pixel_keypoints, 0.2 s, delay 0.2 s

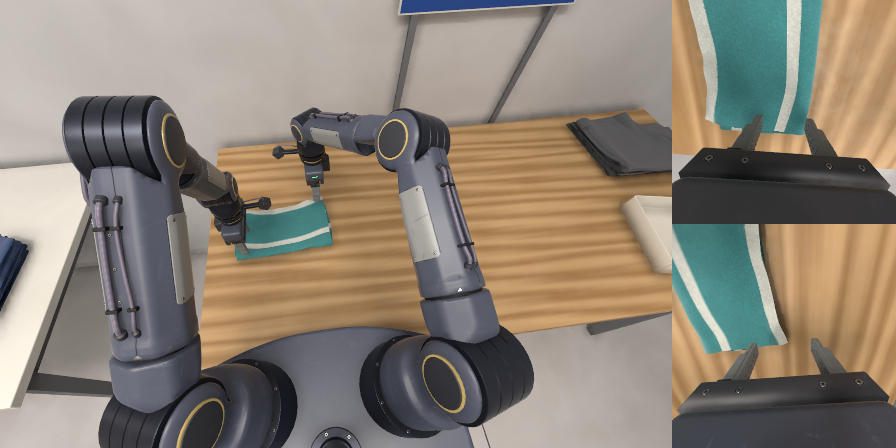R -63 -113 893, 0 53 85, -14 -84 52, 76. L -254 43 828, 0 53 85, 14 84 -53, 61. Base. Head -8 58. Camera 779, 0 -53 -85

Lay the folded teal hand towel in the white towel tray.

R475434452481491462477457454 L397486507410541506410504506
